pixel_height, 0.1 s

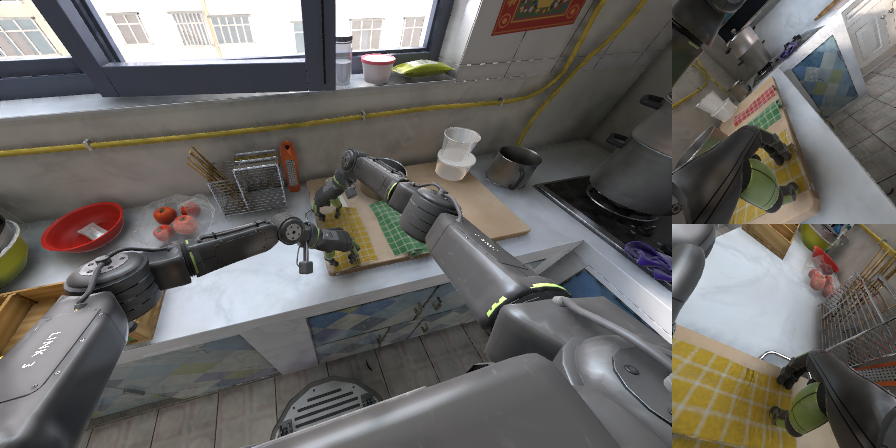R -22 566 545, 14 99 0, -99 14 0, 31, tips 15 24 124, 24 70 125, 6 70 125, -10 40 66, -21 39 60. L 22 565 362, 16 99 5, -95 17 -27, 31, tips 15 -24 124, 24 -70 125, 6 -70 125, -10 -40 66, -22 -39 59. Base. Head -15 48. Camera 609, 0 74 67, 100 0 0

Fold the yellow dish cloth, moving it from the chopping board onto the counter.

R328216039500500505503t500499500i501505501m501501501r500500500l500500499 L341261039498500505490t501493498i500505499m500504499r500500497l501500498 B500500500 E499500
